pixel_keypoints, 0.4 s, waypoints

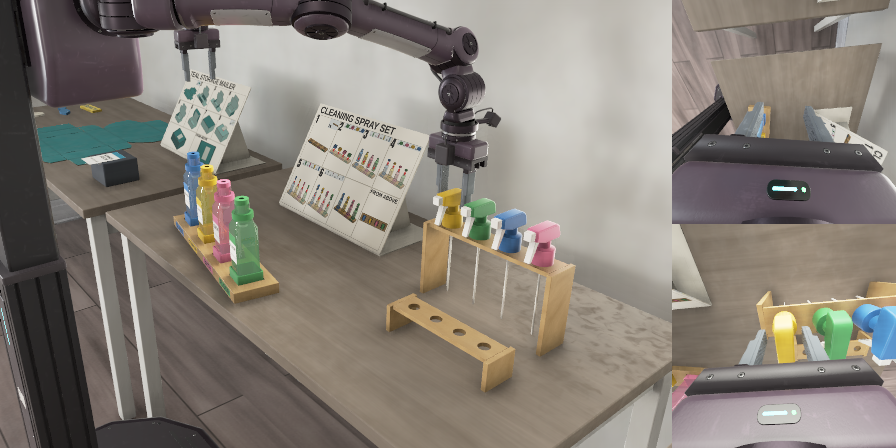R 230 -51 1279, 0 92 39, 62 31 -72, 50. L -367 -400 1767, 0 92 39, 88 -18 43, 58. Base. Camera 679, 0 -92 -40

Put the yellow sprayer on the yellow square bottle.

R620370500610455489623462511 B500500500
